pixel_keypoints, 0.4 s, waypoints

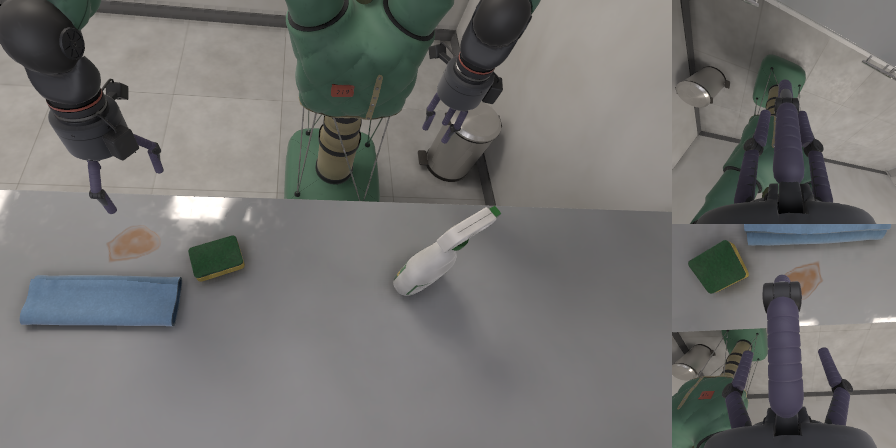R -349 -67 601, -10 57 81, -84 39 -38, 102. L 214 -199 751, -11 42 90, -62 68 -39, 41. Camera 1626, 11 -42 -90

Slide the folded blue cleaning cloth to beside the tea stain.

done
